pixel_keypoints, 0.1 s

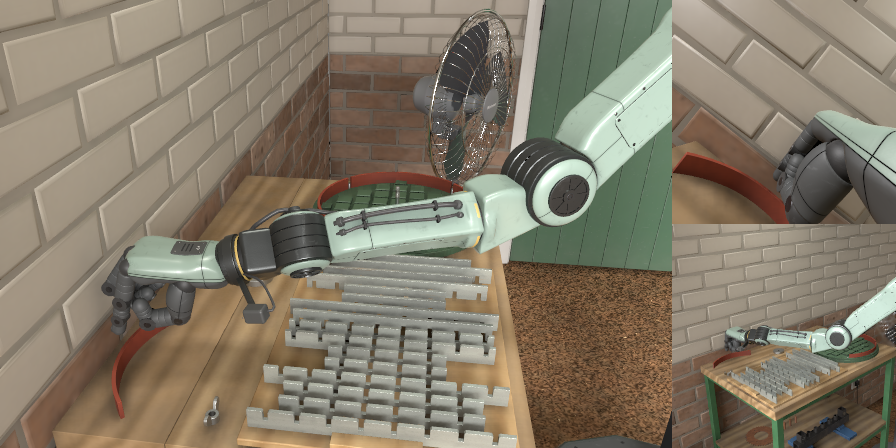R -279 130 803, -59 71 38, -81 -54 -24, 0, tips 27 53 96, 23 58 149, 8 52 90, -14 49 80. Base. Camera 514, -1 -90 -44

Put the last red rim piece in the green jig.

R331560498293655501280644501t500500500i500500500m500500500r500500500 B500500500
